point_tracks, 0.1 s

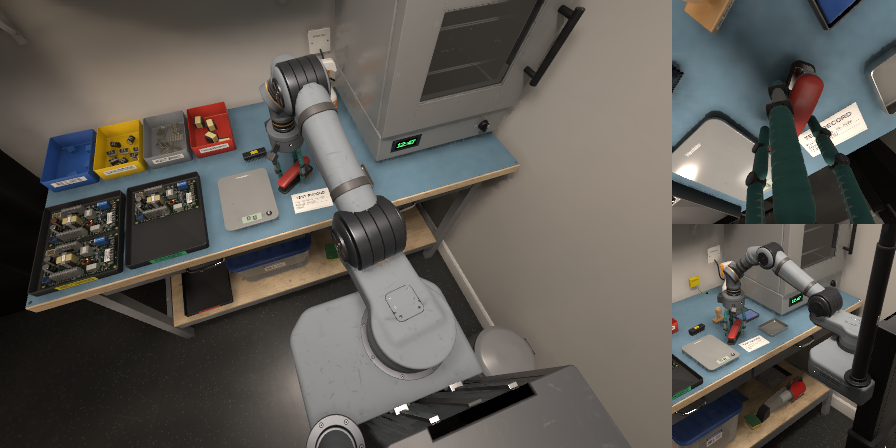R -146 -177 992, 0 51 86, 93 -31 18, 72. Camera 799, 0 -51 -86
0: (287.0, 144.7, 0.889)
1: (279.0, 174.6, 0.984)
2: (304.9, 167.0, 1.001)

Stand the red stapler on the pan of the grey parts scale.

0: (287.1, 144.6, 0.889)
1: (283.7, 173.1, 0.987)
2: (300.3, 168.2, 0.998)
